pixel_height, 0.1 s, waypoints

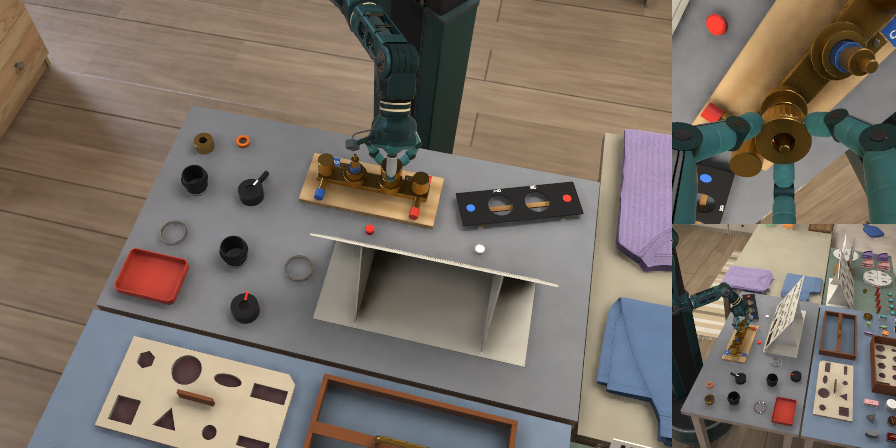R 75 1220 897, 0 100 0, 9 0 100, 38, tips 0 -28 151, 24 14 152, -23 13 152. Base. Camera 1321, -3 85 53, 100 3 0

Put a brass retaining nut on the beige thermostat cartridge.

R391164100500501500485t500512496i485490493m514491494 B500500500
